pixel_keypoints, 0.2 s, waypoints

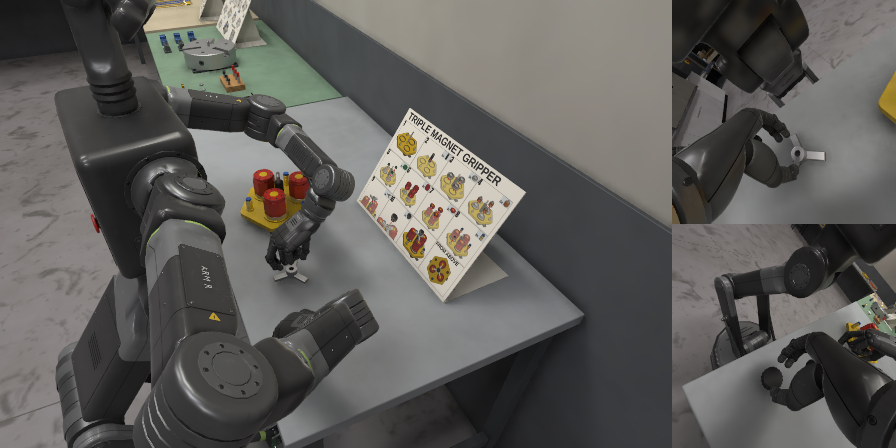R -73 257 811, 0 76 65, -80 -39 45, 38, tips 14 20 124, 24 74 125, 6 73 126, -10 40 66, -22 39 59. L -106 83 1019, 0 76 65, 90 -28 33, 44, tips 15 -17 124, 24 -76 126, 6 -76 125, -10 -40 66, -21 -39 60. Base. Camera 1597, 0 -76 -65

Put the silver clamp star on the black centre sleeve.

R456649505471717507450696503t500500500i500501499r500500500l501500500 L450496506469547506440560504t500500500i500500500m500500500l500500500 B500500500
